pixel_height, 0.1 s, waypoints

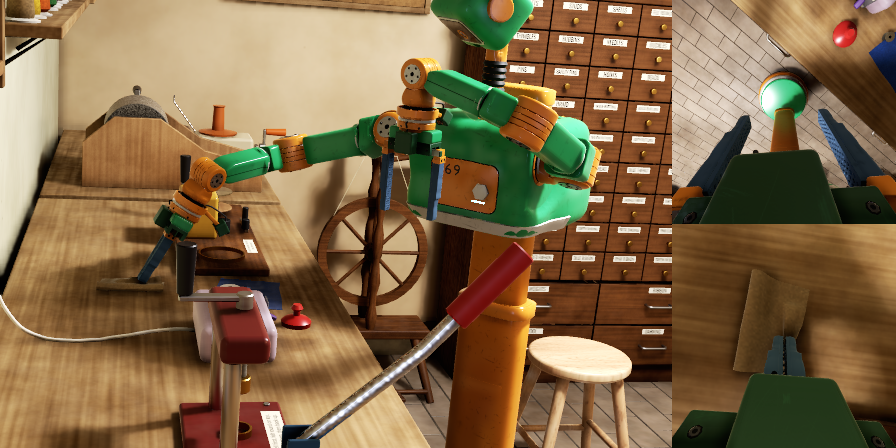R -320 590 1808, -47 87 -14, -26 2 97, 2. L 153 381 1644, 0 100 0, -83 0 55, 80. Camera 607, 2 25 97, 100 -8 0

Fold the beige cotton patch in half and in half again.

R146272023500509500501 L407207226500500500500
